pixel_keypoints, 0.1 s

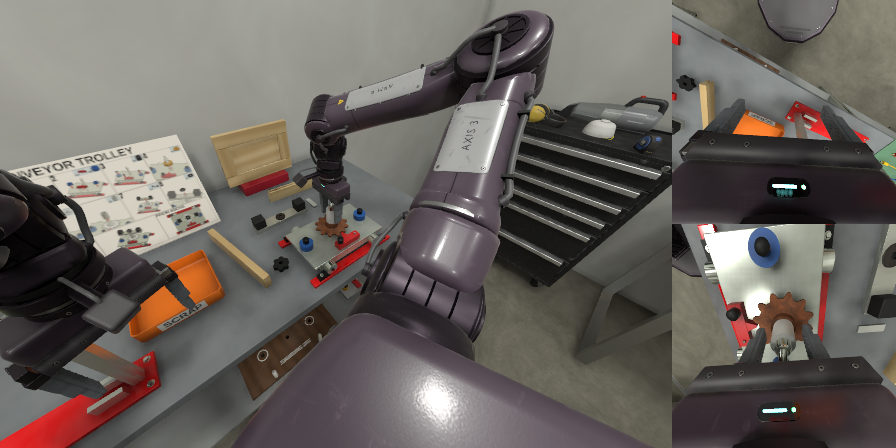R -15 -31 666, 0 74 68, -63 -53 57, 52. L -254 153 298, 0 74 68, -46 60 -65, 110. Camera 537, 0 -74 -68

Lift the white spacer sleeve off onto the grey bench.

R493431499 L239598499252749500353610500
